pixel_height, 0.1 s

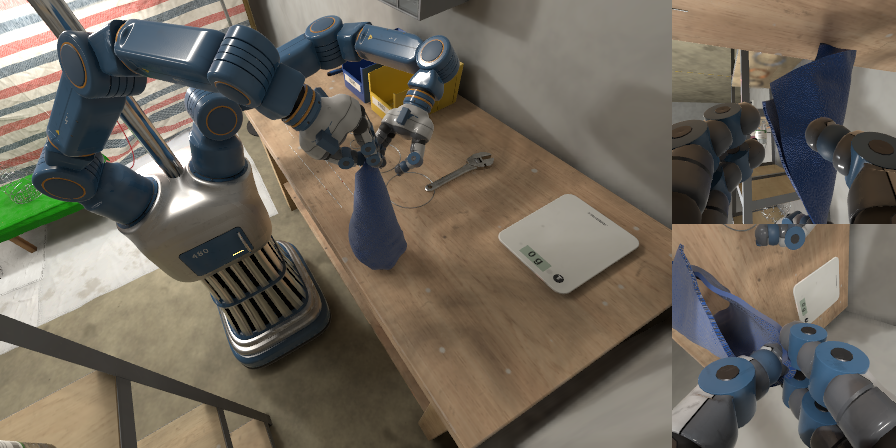R -2 355 402, 64 76 4, 76 -65 6, 0, tips 0 -7 116, 18 6 119, -17 7 119. L 49 481 513, -50 59 -64, 78 -1 -62, 29, tips 0 27 116, 15 -25 117, -15 -25 117. Camera 642, -12 80 59, 99 14 0

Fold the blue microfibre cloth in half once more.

R365153285t500515489i497489493m502489493 L381161160489499509501t500501500i500500500m500500500
